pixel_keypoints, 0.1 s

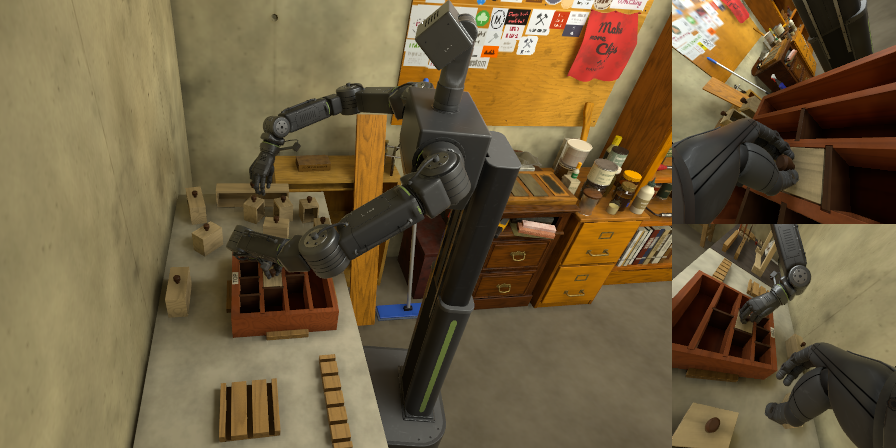R -230 -114 1488, -9 79 61, -38 53 -76, 30, tips 13 18 105, 20 61 105, 5 61 105, -8 34 55, -18 33 50. L -192 149 1373, -9 80 60, -62 43 -66, 11, tips 13 -28 104, 20 -52 105, 5 -52 105, -9 -36 47, -18 -35 43. Base. Camera 1068, 9 -79 -61

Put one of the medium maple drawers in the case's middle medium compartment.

R428398500433440502424453497t500499500m501500500r500500499l500500500 L435527501431579498440568503t500507500i500494500m500494500r500500501l500500501 B500500500
